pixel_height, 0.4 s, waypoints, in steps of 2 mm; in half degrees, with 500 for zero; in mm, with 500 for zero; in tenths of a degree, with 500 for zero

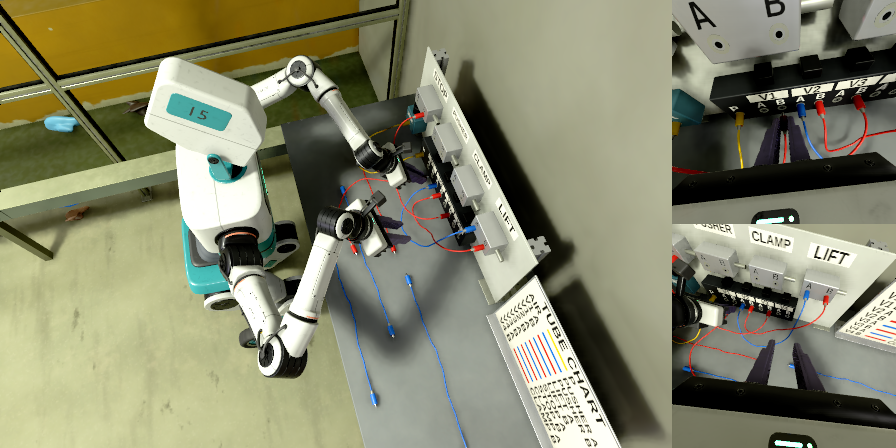R 129 1009 471, 61 75 25, 39 0 -92, 33. L 223 1176 738, 65 74 17, 25 0 -97, 14. Base. Camera 2109, -3 90 44, 100 3 0

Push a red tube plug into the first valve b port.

L424175467500500501486 B500500500
